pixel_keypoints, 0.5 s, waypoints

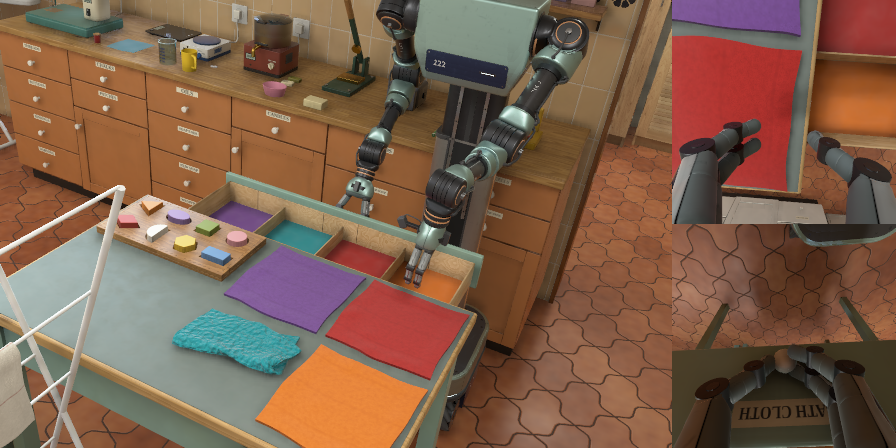R 40 -1 2114, -32 95 2, 89 30 -35, 11, tips 0 -17 144, 12 12 145, -12 12 147. L 194 117 1601, -20 83 52, 43 -41 80, 50, tips 0 34 146, 12 -33 147, -12 -33 147. Base. Camera 1811, 9 -85 -52

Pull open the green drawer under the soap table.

R526443504510495504516498506t500527486i500485493m500471482 L594510500587561502576583498t500500500i500500500m500500500
